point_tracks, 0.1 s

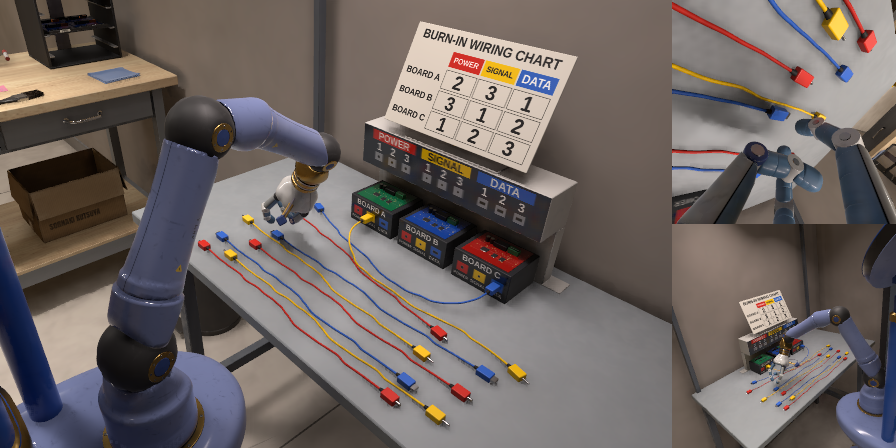R -122 -10 1245, -38 51 77, -57 -79 24, 34, tips 0 28 103, 20 12 147, -20 11 146. Base. Camera 1569, 3 -85 -53
0: (298.6, 189.0, 1.153)
1: (287.9, 227.7, 1.239)
2: (275.1, 209.2, 1.252)
3: (0.000, 0.028, 0.103)
4: (0.020, 0.012, 0.147)
5: (-0.020, 0.011, 0.146)
base: (0.000, 0.000, 0.000)

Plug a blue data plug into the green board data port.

0: (298.8, 190.8, 1.155)
1: (287.7, 229.4, 1.241)
2: (275.0, 211.0, 1.254)
5: (-0.020, 0.012, 0.146)
